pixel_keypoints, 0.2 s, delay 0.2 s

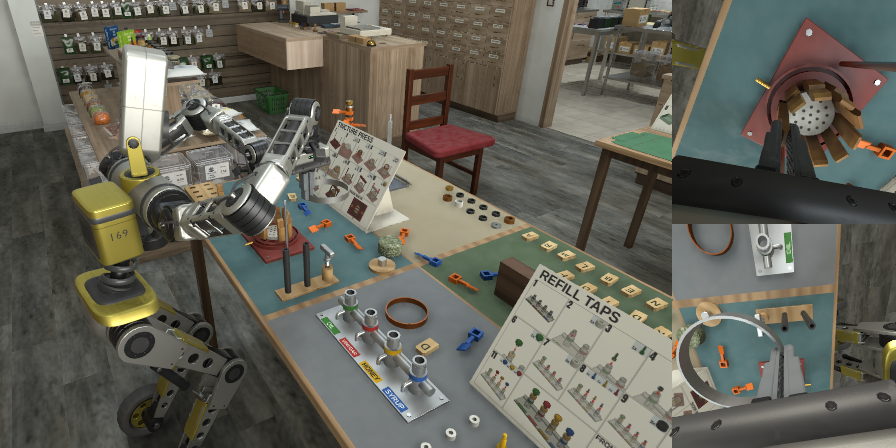R -72 -75 1218, 0 88 48, -79 30 -54, 3. L -229 -28 1517, 0 88 48, 66 -36 66, 8. Base. Camera 817, 0 -88 -48

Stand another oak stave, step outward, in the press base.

R469386500473452498468455502 L424435502429485500424489504
